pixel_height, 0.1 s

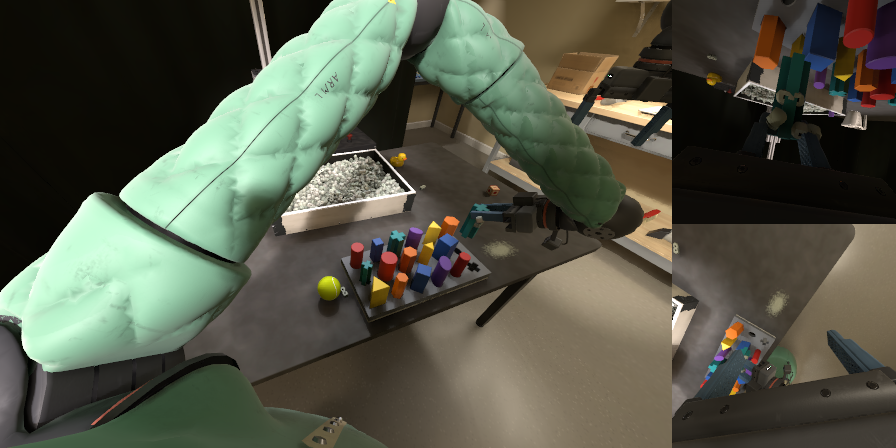R 589 195 496, 0 100 0, 91 0 -41, 110. L 375 375 453, -55 50 67, -78 -1 -63, 36. Base. Head 24 42. Camera 594, -1 68 74, 100 1 0

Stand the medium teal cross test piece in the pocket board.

R603134399 L493226194500501500477 B500500500
